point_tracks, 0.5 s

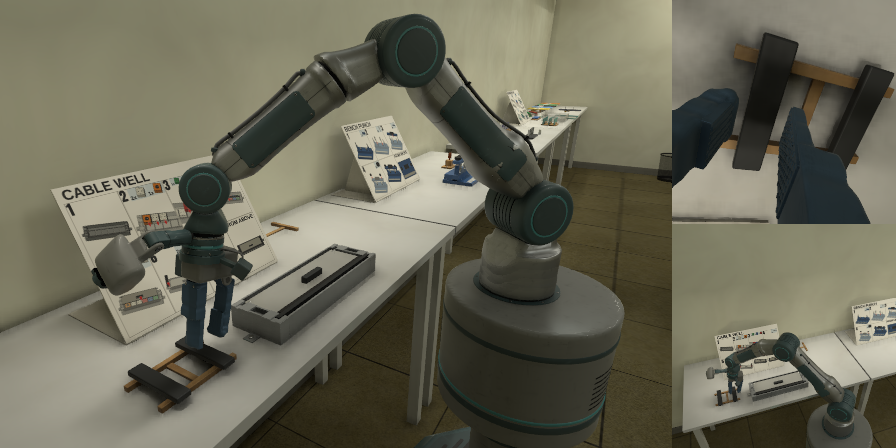R -227 187 724, -11 98 16, -52 8 -85, 34. Base. Camera 469, 0 -94 -34
0: (200.6, 266.3, 0.705)
1: (208.7, 332.5, 0.747)
2: (182.6, 342.3, 0.701)
base: (0.000, 0.000, 0.000)

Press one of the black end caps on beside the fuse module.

0: (200.6, 270.2, 0.707)
1: (208.5, 336.0, 0.749)
2: (182.6, 346.0, 0.703)
